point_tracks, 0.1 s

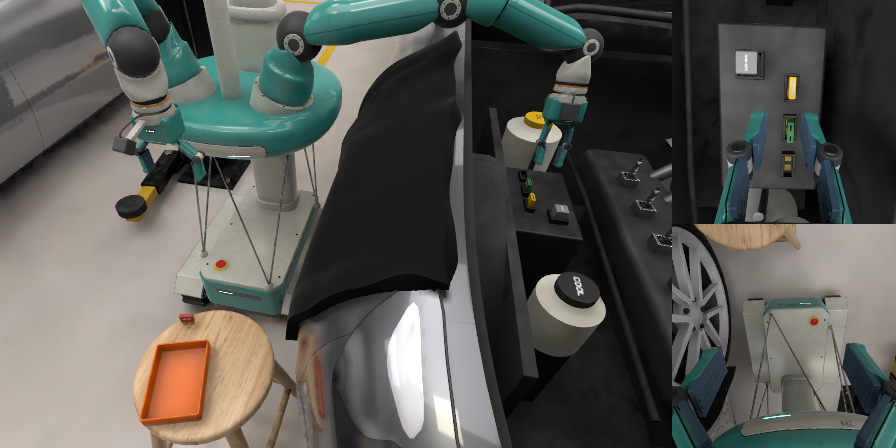R -314 -97 776, -1 73 69, -98 -15 15, 96. L 489 -149 908, -8 91 40, -98 -15 15, 30. Camera 952, 1 -73 -69
0: (155.9, 117.7, 0.693)
1: (201.9, 177.3, 0.767)
2: (147.7, 169.4, 0.785)
10: (564.5, 103.9, 0.860)
11: (536.7, 156.6, 0.912)
12: (559.6, 159.4, 0.904)

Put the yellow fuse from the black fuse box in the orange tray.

0: (155.9, 118.0, 0.694)
1: (201.9, 177.6, 0.767)
2: (147.7, 169.7, 0.785)
10: (561.0, 109.6, 0.866)
11: (533.5, 161.6, 0.917)
12: (556.3, 164.4, 0.910)
